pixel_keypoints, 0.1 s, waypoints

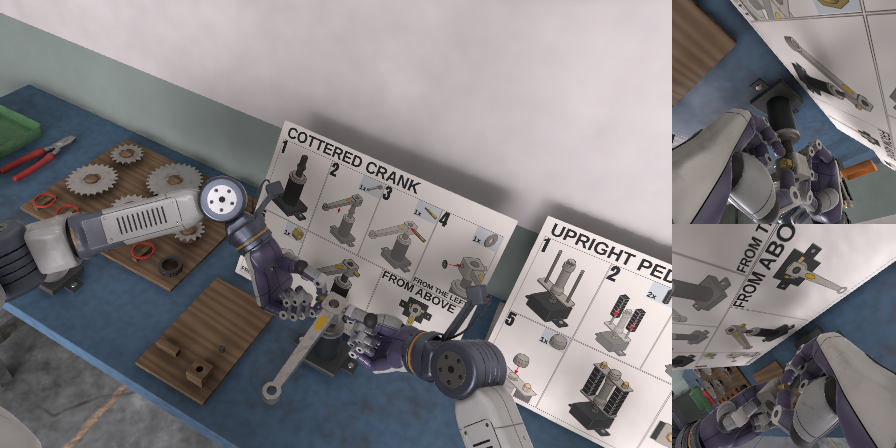R 11 134 798, -87 -40 28, 9 44 90, 0, tips 17 37 106, 19 56 108, 7 45 63, -10 42 56, -22 41 51. L -16 122 803, 85 43 -29, 19 -78 -60, 7, tips 18 -31 107, 18 -63 108, 6 -43 74, -10 -40 66, -22 -39 59. Base. Camera 775, 10 -71 -70

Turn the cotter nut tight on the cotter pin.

R576683500504625496505632503t500494501i499505500m500499501r500499500l501499501 L426563499489609501487623497t500500500i499500500m500500499r500500500l500500500 B500500501
